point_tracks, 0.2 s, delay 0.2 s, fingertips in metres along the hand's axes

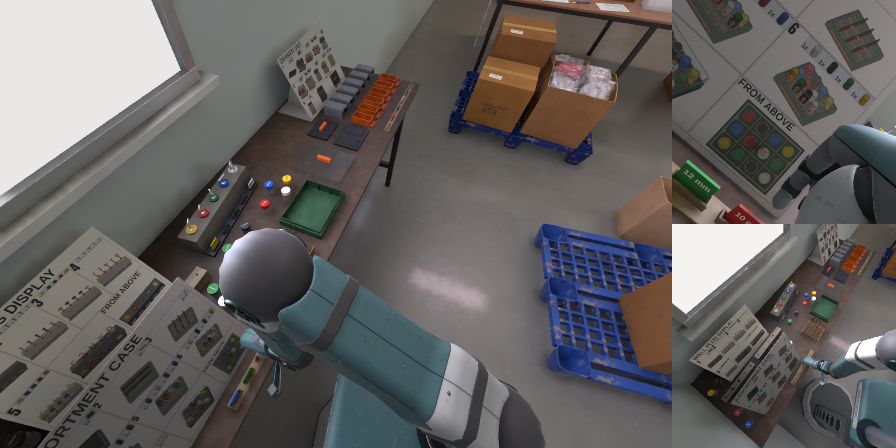R -204 332 800, -9 54 84, -89 -42 18, 10, tips 15 29 125, 15 64 125, 7 44 75. Base. Camera 910, 0 -58 -82
0: (252.0, 338.0, 0.700)
1: (263.2, 350.5, 0.798)
2: (253.8, 345.0, 0.803)
3 thumb: (0.015, 0.029, 0.125)
4 index: (0.015, 0.064, 0.125)
5 middle: (0.007, 0.044, 0.075)
base: (0.000, 0.000, 0.000)

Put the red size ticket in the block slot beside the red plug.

0: (251.2, 338.6, 0.705)
1: (262.5, 351.0, 0.803)
2: (253.0, 345.6, 0.808)
